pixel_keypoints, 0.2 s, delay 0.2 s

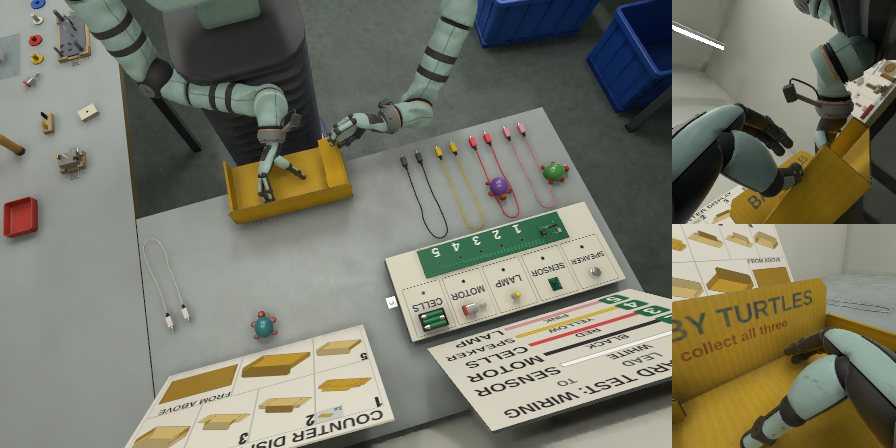R -116 -81 924, 55 73 41, -69 67 -28, 81, tips 12 -12 103, 18 89 104, 3 90 105. L 5 -190 906, -71 60 38, 56 16 81, 21, tips 13 -29 102, 17 -61 105, 4 -62 105. Base. Camera 853, -6 -33 -94

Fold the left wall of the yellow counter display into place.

R420392512465432512438470516t481508498i500500500m491485501 L531321483513386518489377499t501535501i500500500m500500500 B500500500
